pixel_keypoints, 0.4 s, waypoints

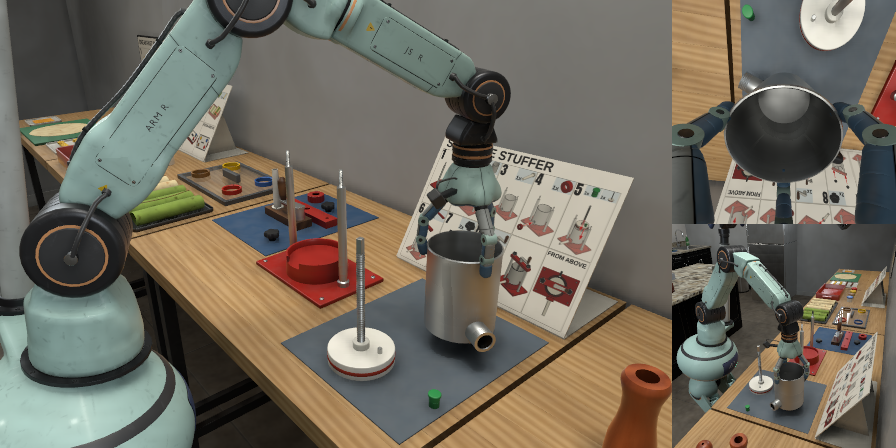R 210 43 870, 3 92 39, -26 -37 89, 113, tips 0 -66 147, 56 33 147, -55 31 147. Base. Camera 566, -3 -92 -40

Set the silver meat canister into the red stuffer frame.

R624280444624416450615384445t500531500i457473492m542477492
